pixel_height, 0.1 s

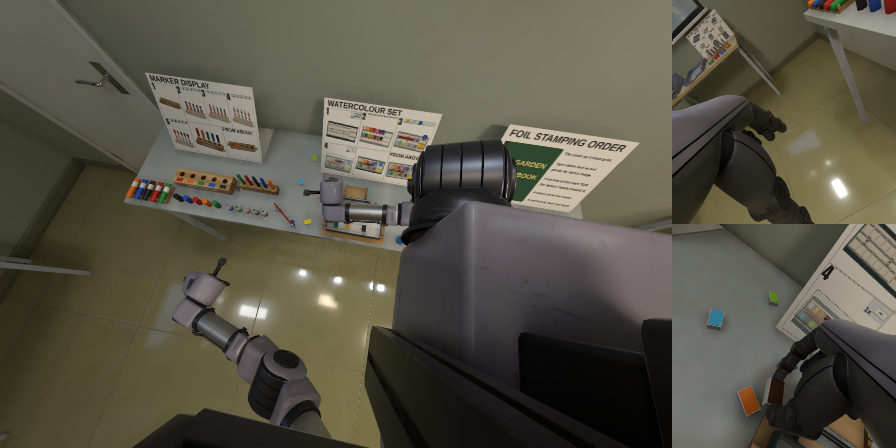R -39 837 411, -10 99 -7, 9 8 99, 13, tips 14 27 124, 22 66 125, 5 44 63, -12 42 56, -28 39 51. L -449 828 59, 0 100 0, 98 0 -19, 96, tips 15 12 123, 26 -105 124, 5 -106 125, -16 -106 122, -40 -102 103. Base. Camera 887, 0 95 31, 100 0 0

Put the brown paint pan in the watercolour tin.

R334202050497510503487t503511497i499489496m500500500r500500500l500500500 L210280060500500500500 B500500500
